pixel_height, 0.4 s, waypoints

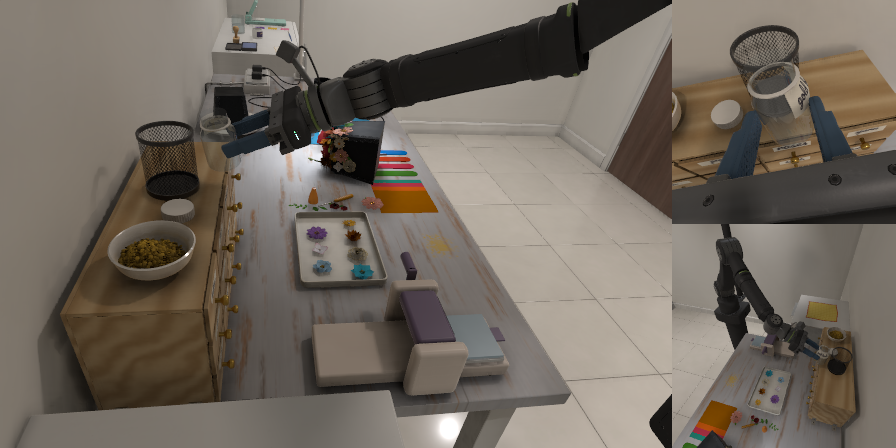R -137 291 632, -91 41 -2, -8 -12 99, 48. Camera 579, 4 57 82, 100 -8 0

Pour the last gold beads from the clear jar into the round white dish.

R219173284519478480491
